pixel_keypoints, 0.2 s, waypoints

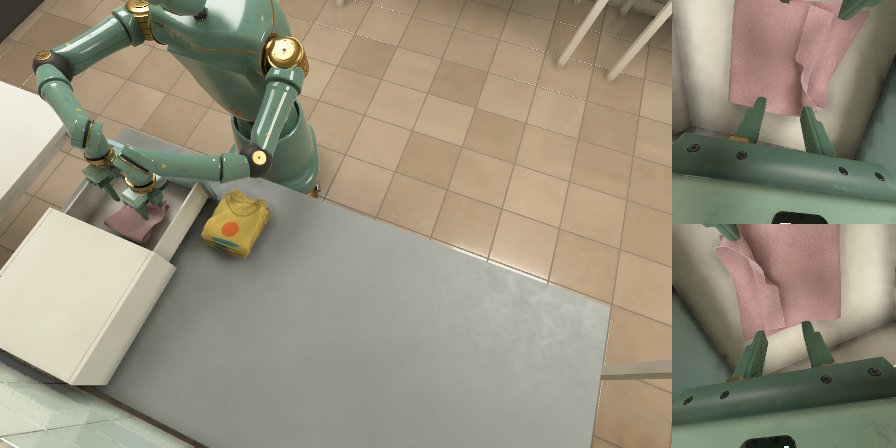R -619 -96 1111, -2 60 80, -47 70 -54, 44. L -524 -42 1088, -21 50 84, 48 -69 54, 44. Base. Camera 1060, -2 -39 -92

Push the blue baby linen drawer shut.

R268401495295437495278458494 L307437494323463495307486494
